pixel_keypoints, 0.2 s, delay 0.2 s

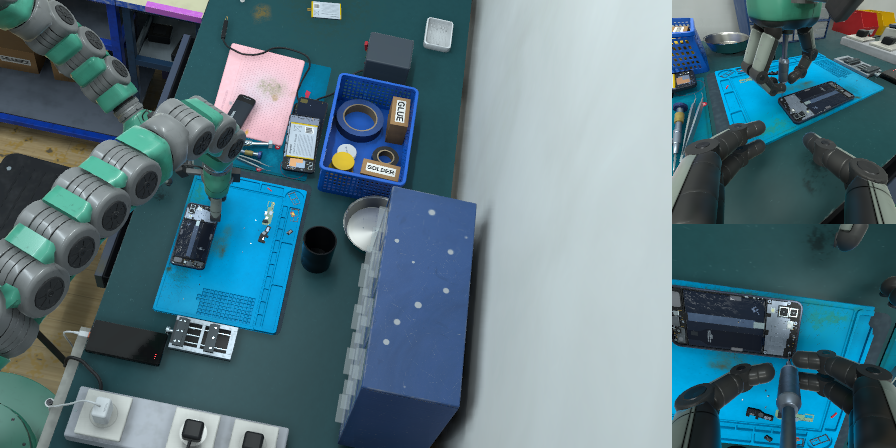R -254 -38 1758, -13 53 84, -2 -85 53, 16, tips 0 -17 129, 12 16 131, -12 16 131. L -344 -114 1779, 59 78 21, -64 61 -47, 40, tips 0 29 145, 12 -28 146, -12 -28 147. Camera 1531, 13 -53 -84

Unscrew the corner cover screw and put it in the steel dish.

R379423501375478502384465500t500500500i500500500m500500500 L306353500330433499352407501t500500500i500500500m500500500
